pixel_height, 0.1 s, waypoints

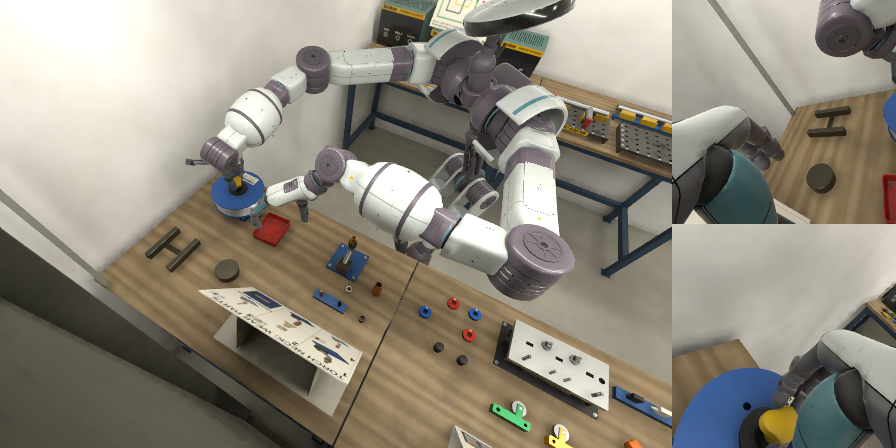R -322 861 827, 0 100 0, 3 0 100, 38, tips 22 26 153, 34 85 155, 9 85 154. L -110 715 544, -13 99 -3, 97 13 18, 111, tips 21 8 153, 30 -124 155, 5 -124 155. Base. Camera 1000, 5 80 59, 100 -6 0

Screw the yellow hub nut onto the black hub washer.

R235179139500477500501t499499500i500501500m500501500 L281217285500500500501t499500500i500499500m500500500 B500500500
